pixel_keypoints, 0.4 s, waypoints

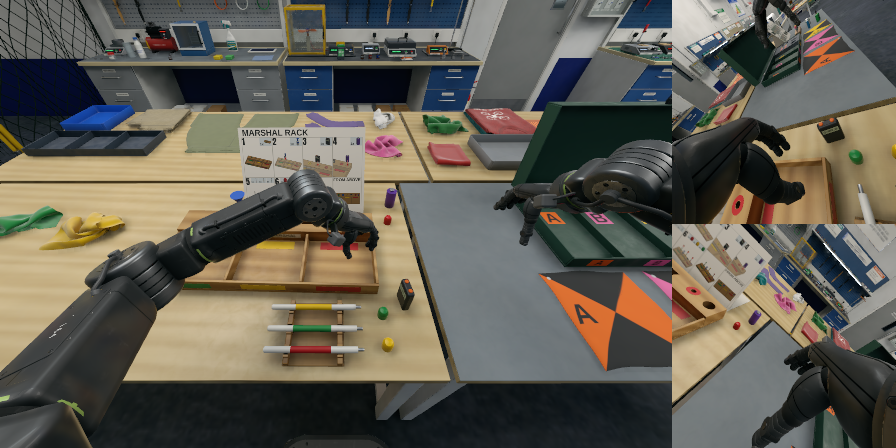R 357 -4 501, 0 70 71, 0 -71 70, 81, tips 13 -10 103, 18 89 104, 3 90 105, -11 90 102, -24 88 86. L 53 59 557, 5 77 64, -87 35 -35, 42, tips 13 -13 104, 20 -68 105, 6 -68 105, -8 -33 55, -18 -33 50. Base. Head 0 45. Camera 614, 0 -71 -71

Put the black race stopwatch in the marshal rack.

R709421499 L589520494562576521589569496t500502500i500499500m499499500l500501500 B500500500
